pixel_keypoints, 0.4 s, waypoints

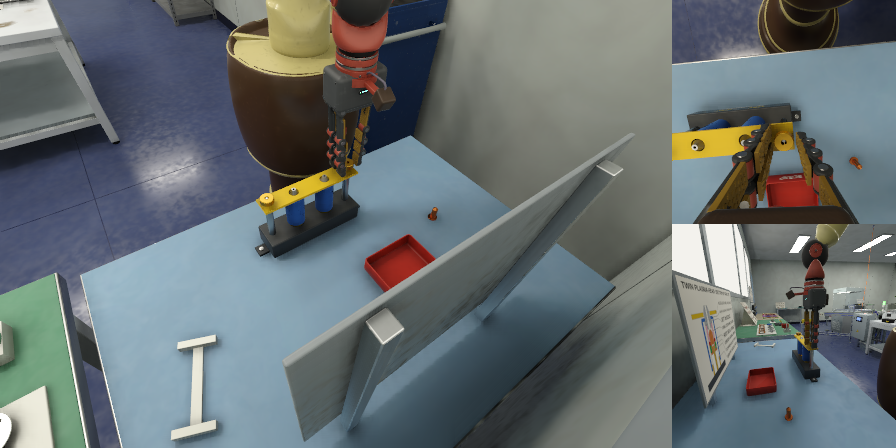R 23 -127 640, -4 64 77, 85 -38 36, 32. Camera 1377, 4 -64 -76

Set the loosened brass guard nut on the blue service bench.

R516316499499406500522395498
